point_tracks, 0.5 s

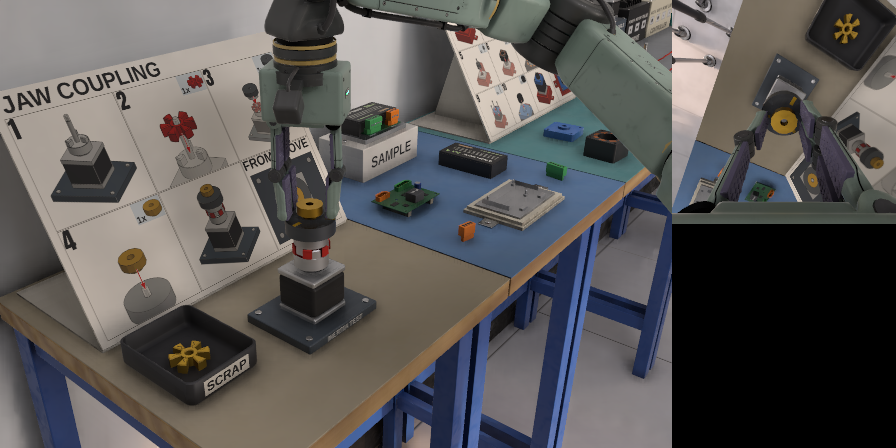R -29 -27 769, 1 89 45, -98 -8 18, 37. Camera 1322, -1 -89 -45
0: (305.2, 90.5, 0.715)
1: (334.2, 199.7, 0.764)
2: (283.4, 196.1, 0.774)

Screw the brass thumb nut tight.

0: (305.5, 90.0, 0.715)
1: (325.9, 189.1, 0.788)
2: (291.2, 206.2, 0.749)
